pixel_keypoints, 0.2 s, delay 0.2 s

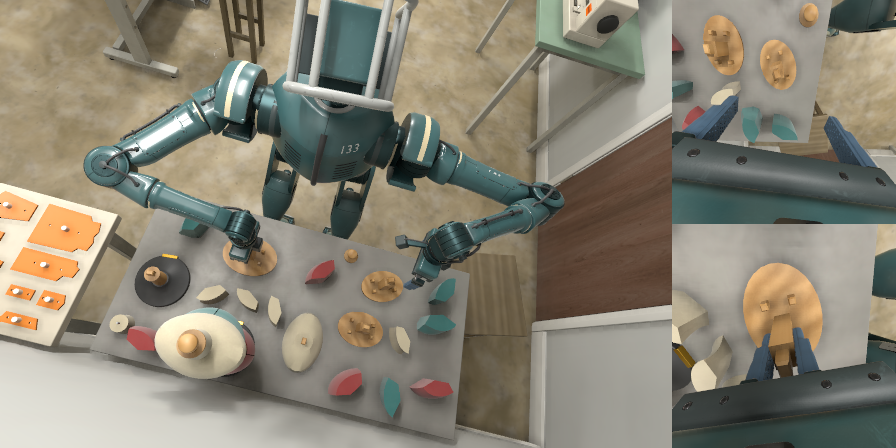R -257 77 1032, -15 34 93, 24 -90 36, 24. L 206 104 901, -14 34 93, 41 -83 37, 110. Base. Camera 1835, 15 -34 -93

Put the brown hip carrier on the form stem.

R400512442402541450406524447 L598540500 B500500500
